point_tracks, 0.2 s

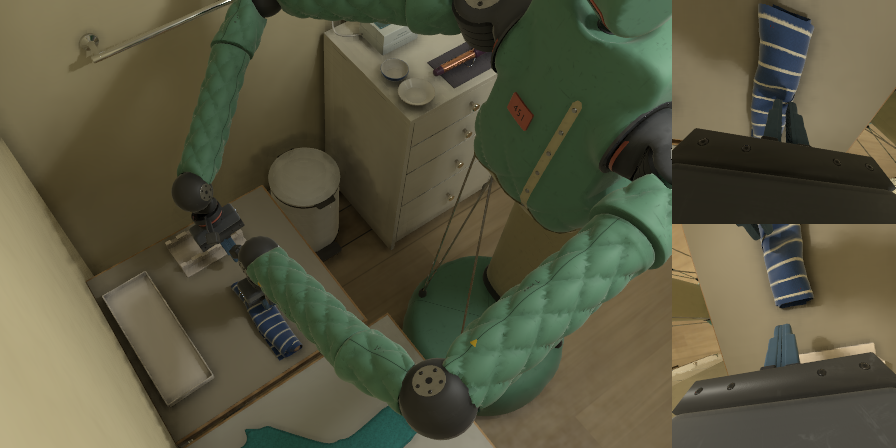R -236 73 1557, 36 69 63, -82 55 -14, 0. L -153 178 1506, 0 53 85, 83 -47 29, 7. Base. Camera 2224, 0 -53 -85
0: (210.7, 219.0, 1.481)
1: (238.5, 251.8, 1.558)
2: (231.3, 256.6, 1.556)
10: (263.2, 276.8, 1.404)
11: (273.1, 298.0, 1.510)
12: (262.7, 304.0, 1.502)
base: (0.000, 0.000, 0.000)

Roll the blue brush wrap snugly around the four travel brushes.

0: (210.9, 219.2, 1.482)
1: (239.4, 251.4, 1.559)
2: (230.7, 257.2, 1.556)
10: (265.7, 276.4, 1.409)
11: (275.8, 297.4, 1.515)
12: (264.9, 303.7, 1.507)
